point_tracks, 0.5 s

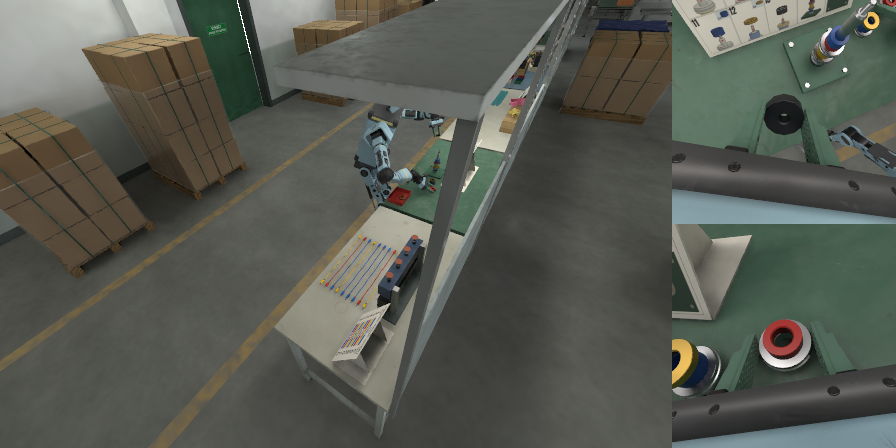R 786 -282 2283, 84 53 15, -30 68 -67, 55. L 879 -774 2431, 23 93 27, -93 29 -21, 38. Base. Camera 2272, -7 -72 -69
0: (419.7, 180.3, 2.265)
1: (431.7, 185.7, 2.308)
2: (431.0, 191.2, 2.258)
10: (434.4, 119.6, 2.398)
11: (433.4, 134.6, 2.425)
12: (439.2, 133.1, 2.437)
base: (0.000, 0.000, 0.000)

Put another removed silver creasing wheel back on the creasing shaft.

0: (420.2, 176.1, 2.245)
1: (432.2, 181.9, 2.286)
2: (431.7, 186.6, 2.242)
10: (434.4, 119.5, 2.398)
11: (433.7, 134.5, 2.425)
12: (438.9, 133.1, 2.436)
